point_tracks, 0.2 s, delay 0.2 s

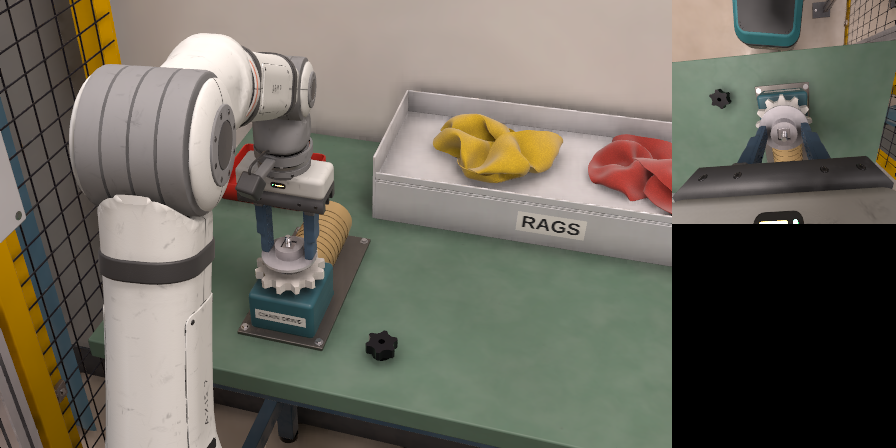R -60 26 1045, 1 80 59, -96 -17 24, 48. Camera 1612, -2 -81 -59
0: (283.4, 164.3, 0.974)
1: (312.9, 247.9, 1.037)
2: (263.3, 238.9, 1.053)

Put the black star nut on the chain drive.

0: (304.3, 143.6, 0.937)
1: (335.9, 232.0, 0.999)
2: (279.5, 222.1, 1.017)
